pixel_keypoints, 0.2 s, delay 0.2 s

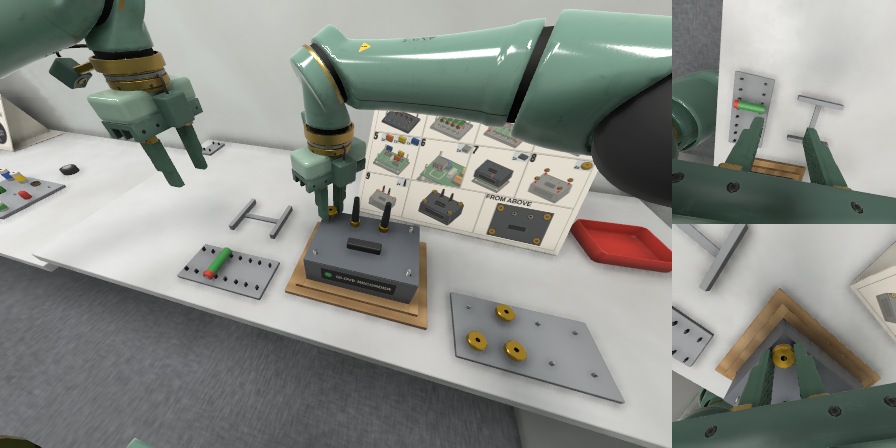R -9 -28 414, 0 71 70, 79 -43 44, 23. L -242 -88 365, 0 71 70, 27 -68 69, 45. Base. Camera 1186, 0 -71 -70

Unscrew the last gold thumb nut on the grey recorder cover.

R493384498490486490497467507 L307292499 B500500500
